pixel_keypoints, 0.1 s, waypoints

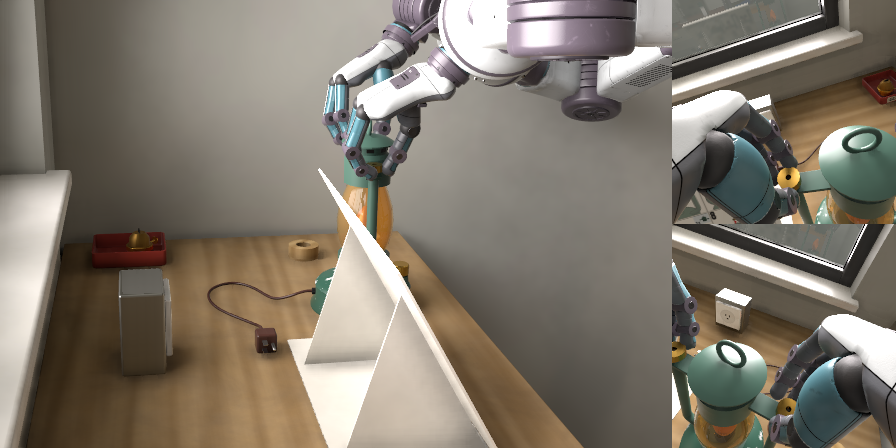R 44 -139 1544, 3 100 3, -98 3 -19, 18, tips 21 37 153, 33 73 153, 9 77 155. L 62 -88 1394, -12 84 53, 95 -6 31, 15, tips 22 -41 153, 34 -80 155, 9 -73 153. Base. Camera 598, 3 -95 -30

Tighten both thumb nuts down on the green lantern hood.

R534265498530375494518373504t502511498i500497500m500491497 L536300499545411494531409506t501490497i499509497m500499501 B501500500
